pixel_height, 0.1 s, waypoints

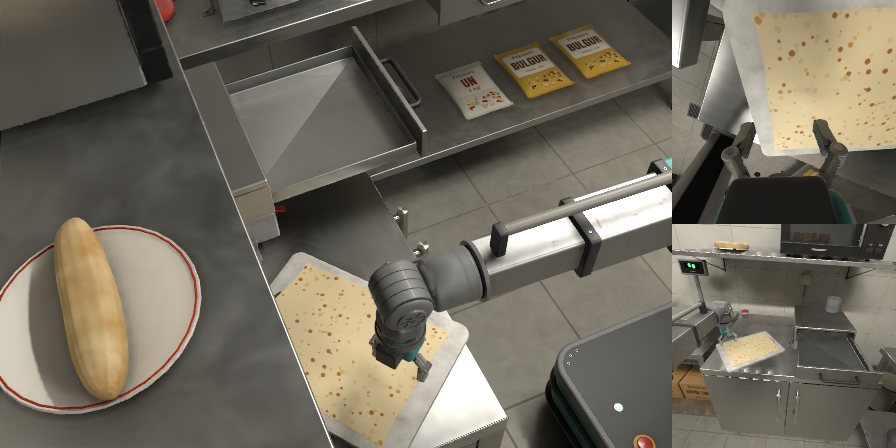R 18 977 494, -1 100 1, -84 -2 54, 62. Camera 1055, -6 79 61, 100 8 0

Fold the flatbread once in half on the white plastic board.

R399375040
